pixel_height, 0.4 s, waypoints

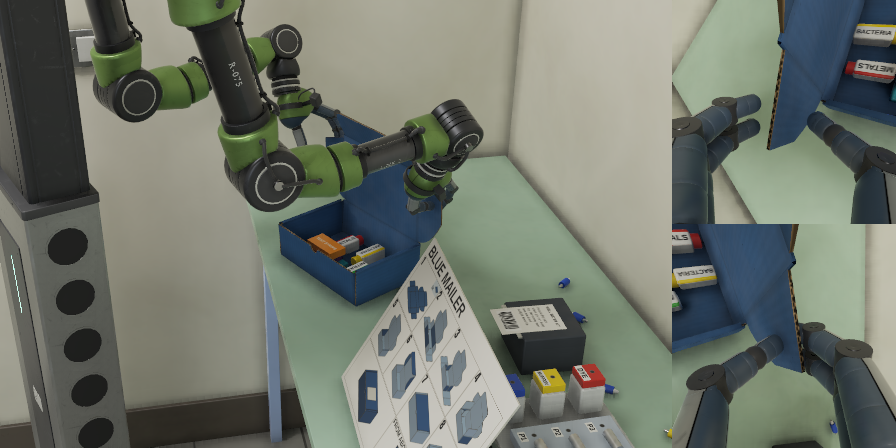R 183 855 1627, 19 75 63, 81 -48 33, 0, tips 0 -9 144, 12 6 146, -12 7 146. L -9 852 1877, 65 76 0, -55 46 -70, 39, tips 0 29 145, 12 -27 146, -12 -28 146. Base. Camera 1043, 0 48 87, 100 0 0

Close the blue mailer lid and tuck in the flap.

R433202188499506500500t500520490i500478487m500482490 L331146189501492501486t500492500i500508500m500506500 B500500500
